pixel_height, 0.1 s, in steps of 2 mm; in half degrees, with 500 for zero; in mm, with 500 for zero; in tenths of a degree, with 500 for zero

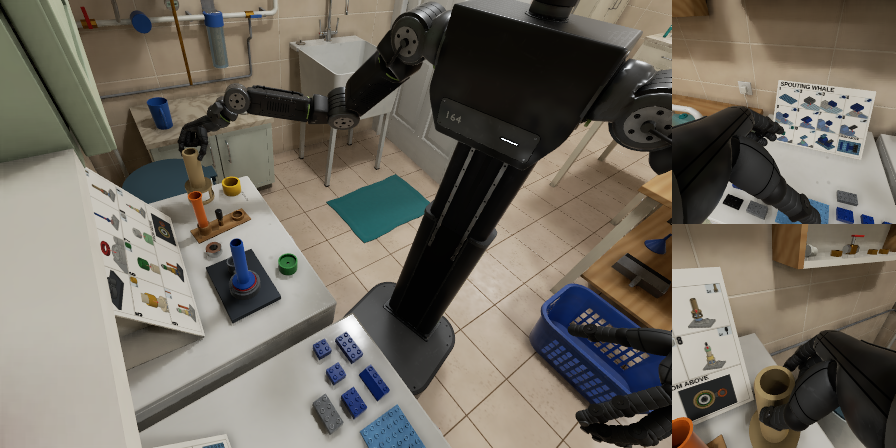R -356 534 755, -17 79 -59, -96 0 28, 24, tips 12 12 105, 13 61 105, 6 36 58, -8 34 52, -17 33 46. L 290 324 123, -59 77 25, 38 -1 92, 81, tips 13 10 103, 18 -89 104, 3 -90 105, -11 -90 102, -24 -88 86. Base. Camera 1581, 6 71 70, 100 -9 0

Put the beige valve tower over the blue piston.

R203142544500479500485t501512498i501488497m500500498r500500499l500500498 L584370629500500500500 B500500500
